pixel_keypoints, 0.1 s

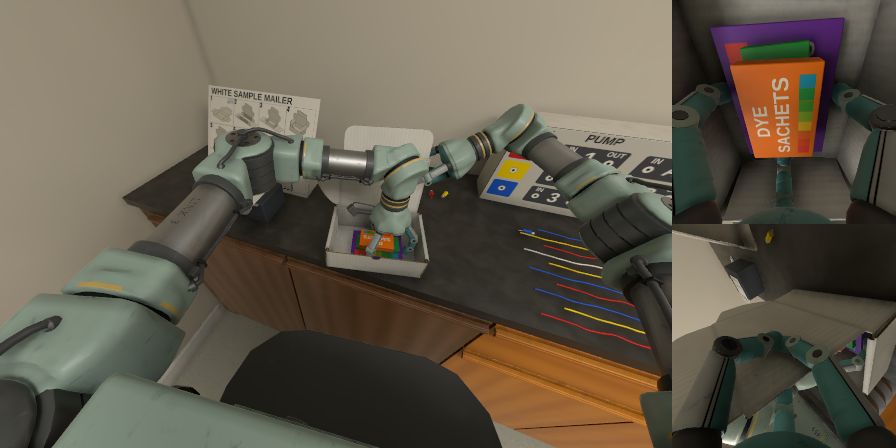R 183 -111 568, -84 39 39, 32 92 -23, 6, tips 0 -10 144, -3 -1 145, -17 10 144. L 127 60 596, 1 70 72, -31 -68 66, 102, tips 0 60 147, 54 -32 146, -48 -27 146. Base. Head 13 46. Camera 487, 0 -69 -72

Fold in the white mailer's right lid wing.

R620397498570429493573438496t500503496i498499491m512493495 L554486506536509510557563503t500500500i501500500m496498500 B500500500
